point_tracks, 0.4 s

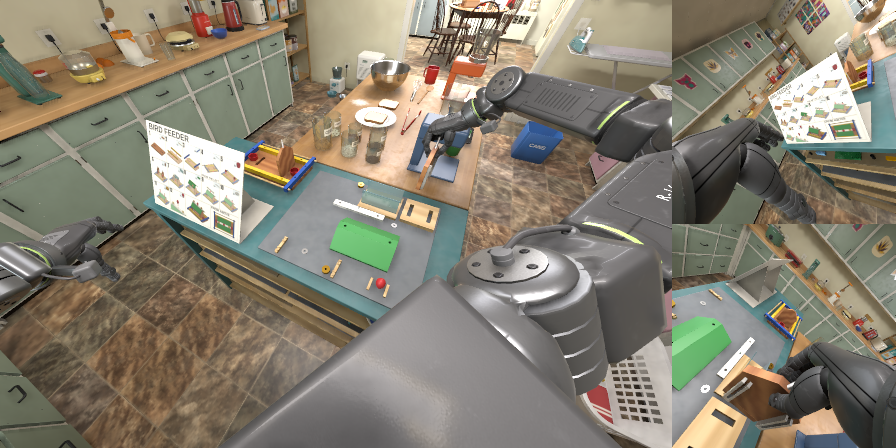R 270 -198 625, 0 62 79, -86 -40 31, 7, tips 14 28 104, 21 47 106, 4 47 105, -8 36 47, -18 35 43. L -417 51 422, -9 40 91, 33 88 -35, 81, tips 13 10 103, 18 -89 104, 3 -90 105, -11 -90 102, -24 -88 86. Base. Head -35 52. Camera 640, 0 -61 -79
0: (448.8, 108.3, 0.530)
1: (436.5, 153.6, 0.621)
2: (426.9, 150.7, 0.629)
3: (0.014, 0.028, 0.104)
4: (0.021, 0.047, 0.106)
5: (0.004, 0.047, 0.105)
6: (-0.008, 0.036, 0.047)
7: (-0.018, 0.035, 0.043)
10: (43.8, 225.1, 0.312)
11: (113.0, 275.8, 0.404)
12: (114.0, 226.7, 0.439)
13: (0.013, 0.010, 0.103)
14: (0.018, -0.089, 0.104)
15: (0.003, -0.090, 0.105)
16: (-0.011, -0.090, 0.102)
17: (-0.024, -0.088, 0.086)
base: (0.000, 0.000, 0.000)
head: (-0.611, 0.907)

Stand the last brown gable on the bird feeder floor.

0: (438.6, 96.2, 0.522)
1: (426.0, 143.7, 0.613)
2: (419.0, 141.4, 0.619)
3: (0.014, 0.047, 0.097)
4: (0.019, 0.038, 0.102)
5: (0.004, 0.039, 0.101)
6: (-0.008, 0.035, 0.047)
10: (43.8, 225.1, 0.312)
11: (113.0, 275.8, 0.404)
12: (114.1, 226.7, 0.440)
